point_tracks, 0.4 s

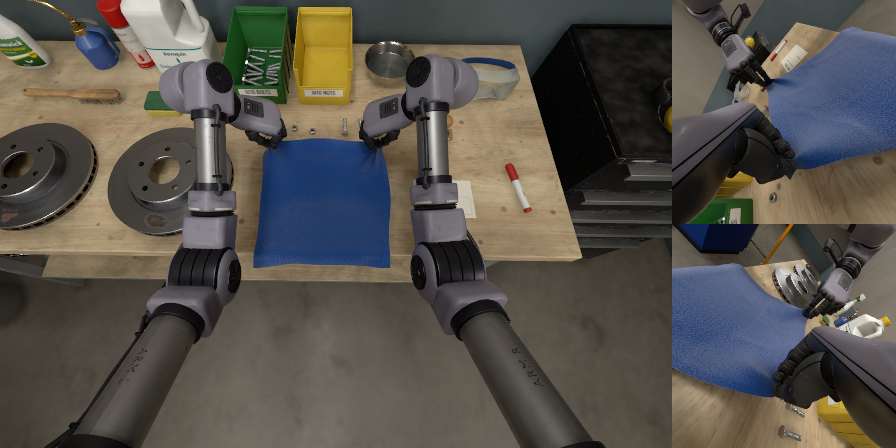R 94 -190 706, -1 19 98, -100 2 -1, 1, tips 15 36 125, 21 53 126, 5 51 126, -12 42 56, -28 39 52. L -154 -191 705, -2 18 98, -100 9 -4, 0, tips 14 -36 125, 21 -51 126, 5 -51 125, -12 -43 56, -28 -39 51. Base. Camera 679, 0 -36 -93
0: (383.0, 115.8, 0.588)
1: (379.0, 143.0, 0.706)
2: (370.2, 143.2, 0.706)
3: (0.015, 0.036, 0.125)
4: (0.021, 0.053, 0.126)
5: (0.005, 0.051, 0.126)
6: (-0.012, 0.042, 0.056)
7: (-0.028, 0.039, 0.052)
10: (258.6, 115.2, 0.587)
11: (265.8, 142.7, 0.705)
12: (274.5, 142.1, 0.706)
13: (0.014, -0.036, 0.125)
14: (0.021, -0.051, 0.126)
15: (0.005, -0.051, 0.125)
16: (-0.012, -0.043, 0.056)
17: (-0.028, -0.039, 0.051)
base: (0.000, 0.000, 0.000)

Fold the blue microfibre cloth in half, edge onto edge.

0: (375.9, 97.3, 0.588)
1: (372.3, 124.5, 0.708)
2: (363.9, 125.1, 0.707)
3: (0.017, 0.049, 0.120)
4: (0.020, 0.046, 0.123)
5: (0.005, 0.046, 0.123)
6: (-0.012, 0.043, 0.056)
7: (-0.027, 0.039, 0.051)
10: (249.5, 107.0, 0.579)
11: (257.7, 133.5, 0.697)
12: (266.2, 132.2, 0.699)
13: (0.016, -0.050, 0.120)
14: (0.020, -0.042, 0.123)
15: (0.005, -0.045, 0.123)
17: (-0.027, -0.040, 0.051)
